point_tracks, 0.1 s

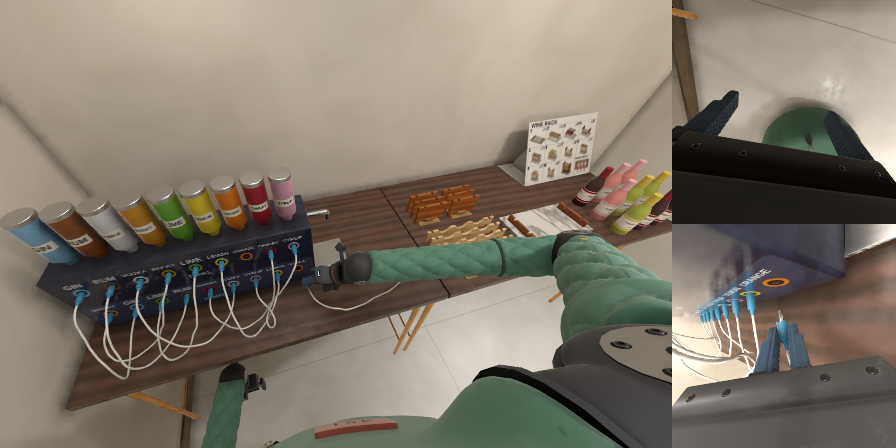R -89 184 819, -74 31 59, 66 22 71, 13. L -341 655 1002, 0 69 72, 96 -20 19, 110. Base. Camera 1607, 0 -69 -72
0: (334.9, 273.4, 0.748)
1: (303.2, 280.4, 0.808)
2: (310.8, 281.0, 0.831)
10: (239.4, 383.5, 0.916)
11: (264.5, 385.5, 1.015)
12: (230.3, 396.4, 0.990)
base: (0.000, 0.000, 0.000)

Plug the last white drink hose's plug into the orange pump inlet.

0: (329.2, 275.1, 0.748)
1: (300.6, 278.9, 0.820)
2: (305.4, 279.7, 0.833)
10: (239.4, 383.4, 0.916)
11: (264.5, 385.5, 1.015)
12: (230.4, 396.3, 0.990)
base: (0.000, 0.000, -0.001)
